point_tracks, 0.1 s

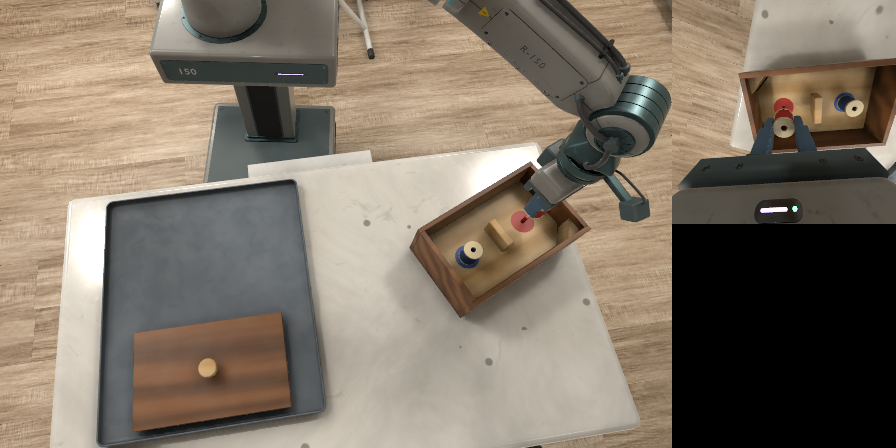R 319 -33 725, -1 38 92, -85 49 -21, 27. Camera 772, 1 -38 -92
0: (579.2, 162.9, 0.614)
1: (552.4, 194.4, 0.730)
2: (529.4, 209.1, 0.720)

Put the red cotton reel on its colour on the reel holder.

0: (572.5, 168.2, 0.629)
1: (540.8, 202.4, 0.742)
2: (531.3, 208.4, 0.738)
